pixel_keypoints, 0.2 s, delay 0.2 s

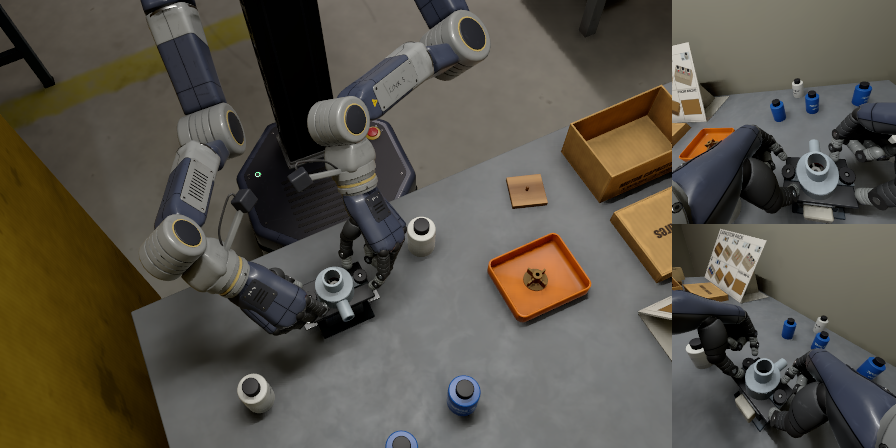R -41 110 1005, 38 14 91, 74 55 -39, 23, tips 15 20 124, 15 74 125, 7 44 74, -10 40 66, -21 39 60. L 38 74 1017, -19 72 67, -74 -55 39, 23, tips 15 -20 124, 15 -73 126, 6 -43 74, -10 -40 66, -22 -39 60. Base. Camera 1027, -10 -48 -87

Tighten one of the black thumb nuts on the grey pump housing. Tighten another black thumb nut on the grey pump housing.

R434603502467603498476614507t499513500i501486500m500500499r500500499l500500499 L542489502519567498528579506t500488500i501514499m500500500r500501500l500500500 B500500500
